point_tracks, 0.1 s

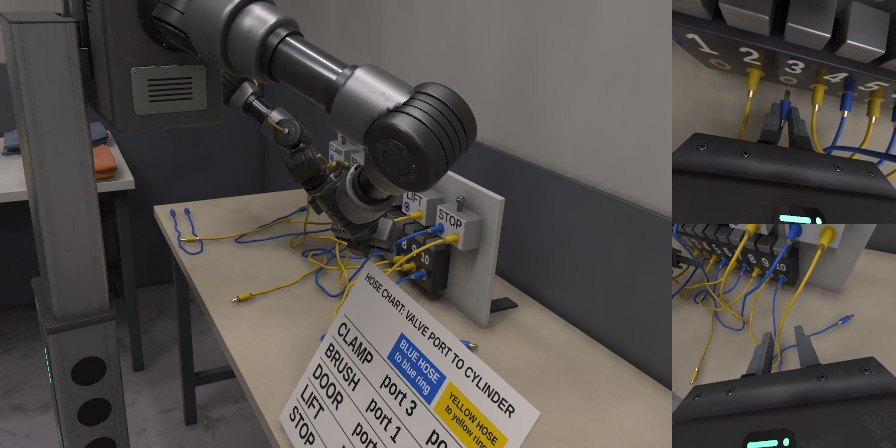R 84 53 1202, 33 44 84, 87 21 -45, 30. L 22 1 1663, 47 71 52, 41 35 -84, 13. Base. Camera 687, 3 -93 -37
0: (360.6, 223.3, 1.102)
1: (367.6, 248.2, 1.213)
2: (391.2, 254.2, 1.191)
10: (321.0, 189.8, 1.600)
11: (346.0, 225.8, 1.649)
12: (340.6, 221.4, 1.677)
base: (0.000, 0.000, 0.000)

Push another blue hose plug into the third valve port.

0: (360.5, 223.3, 1.102)
1: (367.6, 248.2, 1.213)
2: (391.1, 254.1, 1.191)
10: (321.3, 189.8, 1.601)
11: (345.2, 224.8, 1.655)
12: (342.0, 222.1, 1.672)
